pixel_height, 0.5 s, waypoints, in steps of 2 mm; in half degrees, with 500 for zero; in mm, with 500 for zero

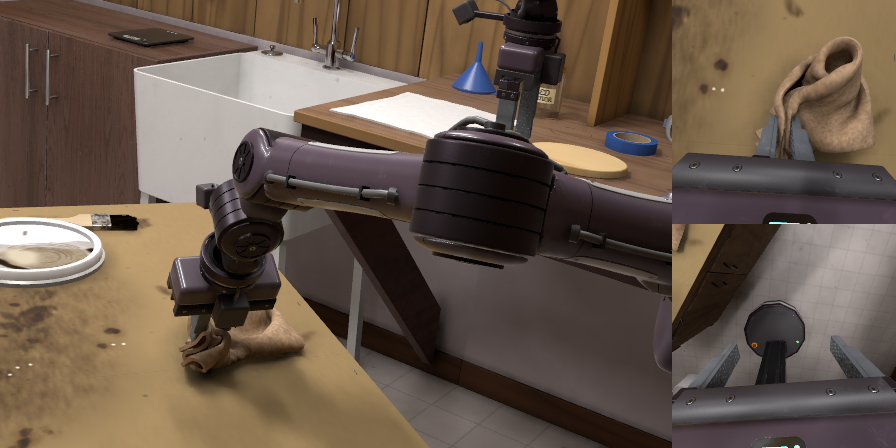R 258 327 1281, 0 100 0, 38 0 92, 110. L -89 544 1092, -19 87 47, 93 0 38, 13. Camera 1492, 4 34 94, 99 -11 0

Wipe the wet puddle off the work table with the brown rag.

R511137583500500500500 L202319473500500500494
